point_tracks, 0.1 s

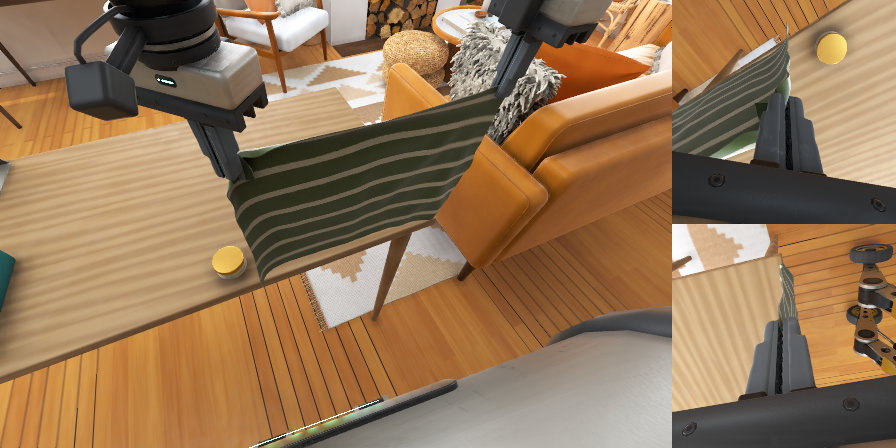R 232 -192 407, -3 59 80, 40 75 -53, 2. L -120 -65 322, 0 58 81, -93 -30 22, 2. Base. Head -17 54. Camera 530, 0 -58 -81
0: (557.3, -24.9, 0.311)
1: (496.2, 81.2, 0.413)
2: (507.2, 89.0, 0.401)
10: (178.2, 47.3, 0.224)
11: (217.7, 161.7, 0.324)
12: (234.4, 166.8, 0.319)
base: (0.000, 0.000, 0.000)
head: (-0.299, 0.949)

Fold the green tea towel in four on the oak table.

0: (562.3, -12.1, 0.314)
1: (501.6, 90.3, 0.416)
2: (511.8, 97.7, 0.405)
10: (191.2, 67.0, 0.229)
11: (227.0, 174.2, 0.328)
12: (242.3, 179.0, 0.324)
